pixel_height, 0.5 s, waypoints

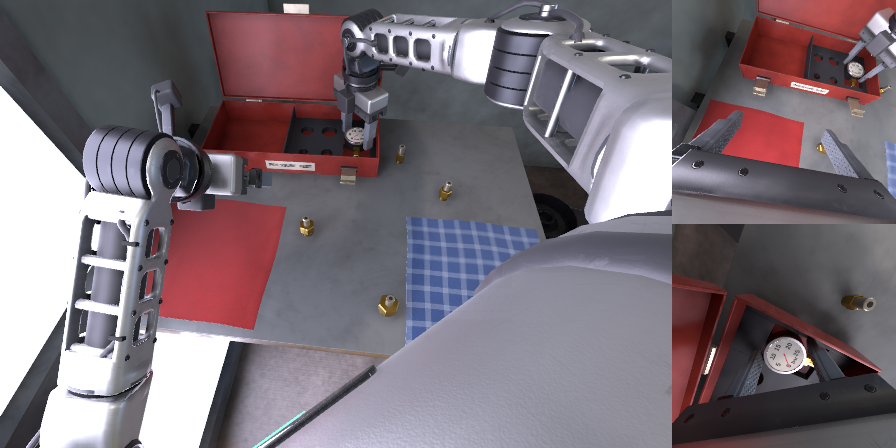R 47 469 568, 0 100 0, 60 0 -80, 62. L -165 367 344, 6 77 64, 100 0 -8, 110. Base. Head -33 55. Camera 502, 0 82 57, 100 0 0

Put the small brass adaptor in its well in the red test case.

R357114082500500500500 L227176136 B500500500 E500500
